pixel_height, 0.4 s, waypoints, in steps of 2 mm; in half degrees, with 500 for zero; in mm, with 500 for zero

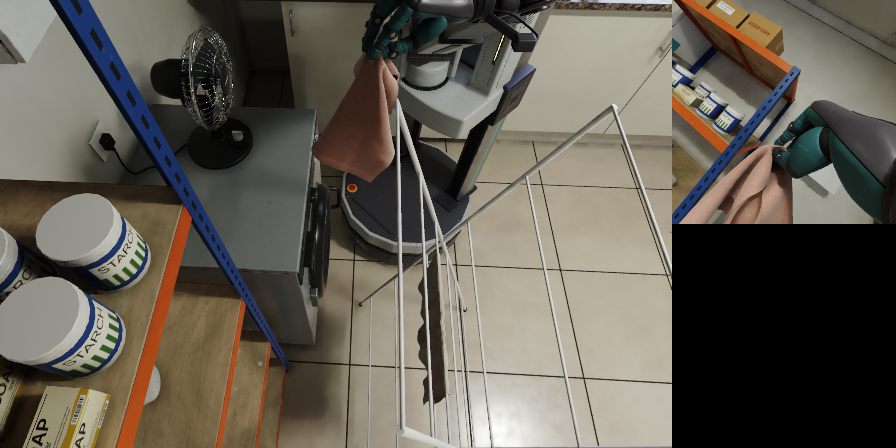R 48 386 485, -73 65 -22, -62 -76 -19, 0, tips 15 40 121, 22 54 121, 2 51 124, -12 48 120, -28 50 106. Camera 1911, -1 87 49, 100 2 0

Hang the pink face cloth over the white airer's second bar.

R485070762492502524500t506535478i498476489m504487493r500501500l500500500
